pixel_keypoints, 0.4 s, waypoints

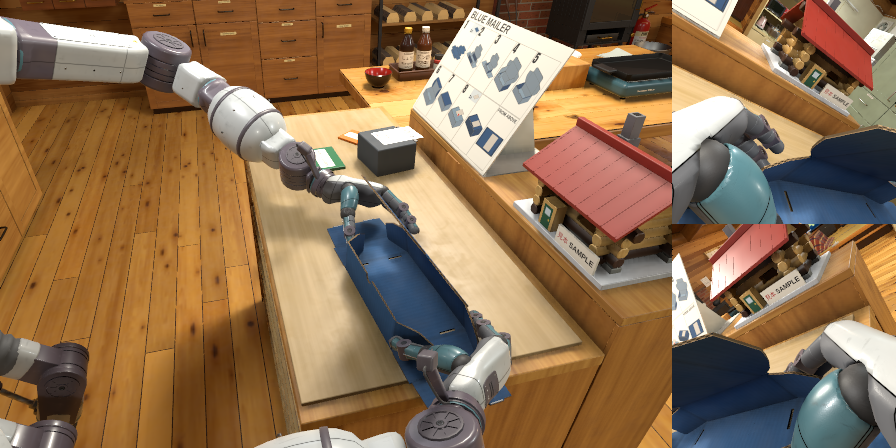R 167 168 748, -28 -20 94, 95 -17 24, 116, tips 21 -18 149, 29 118 157, 6 118 155. L 89 22 958, 27 81 -51, -96 17 -23, 97, tips 20 3 154, 31 -126 153, 6 -103 155. Base. Camera 1388, -1 -82 -57

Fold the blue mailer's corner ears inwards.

R650715501564675500645645501t500498499i500502499m500503500 L525445500518523500569508499t500498500i500500500m500502500 B500500500
